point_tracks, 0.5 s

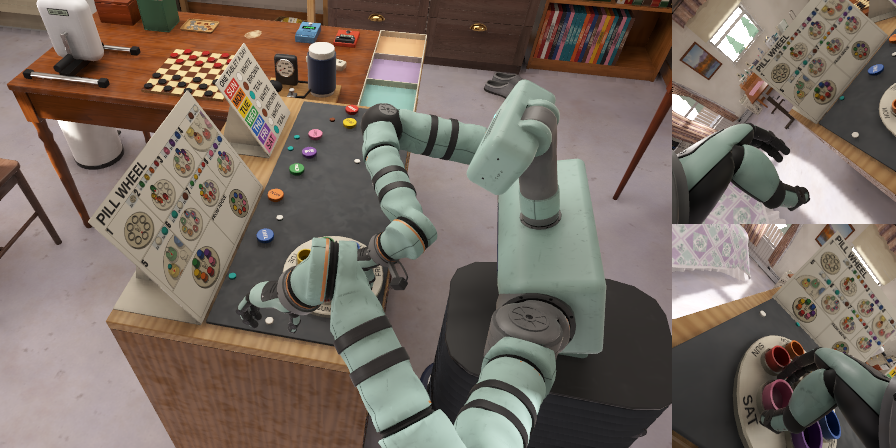R 34 127 1050, -2 70 72, -96 -22 19, 40, tips 12 12 104, 18 64 106, 4 65 105. L -95 151 791, 0 70 72, 96 21 -20, 45, tips 13 -11 105, 18 -69 106, 3 -68 105. Camera 881, 1 -70 -72
0: (354.4, 246.3, 0.964)
1: (365.9, 288.8, 1.045)
2: (337.7, 281.8, 1.056)
3: (0.012, 0.012, 0.104)
4: (0.018, 0.064, 0.106)
5: (0.004, 0.065, 0.105)
10: (265.8, 272.0, 0.704)
11: (293.0, 326.4, 0.784)
12: (253.4, 315.8, 0.797)
13: (0.013, -0.011, 0.105)
14: (0.018, -0.069, 0.106)
15: (0.003, -0.068, 0.105)

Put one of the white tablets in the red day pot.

0: (353.5, 239.7, 0.949)
1: (366.7, 283.7, 1.030)
2: (335.3, 276.0, 1.042)
3: (0.013, 0.010, 0.104)
4: (0.018, 0.068, 0.106)
5: (0.004, 0.068, 0.105)
10: (265.9, 272.1, 0.704)
11: (293.3, 326.6, 0.784)
12: (253.4, 315.9, 0.797)
13: (0.013, -0.010, 0.105)
15: (0.003, -0.069, 0.106)
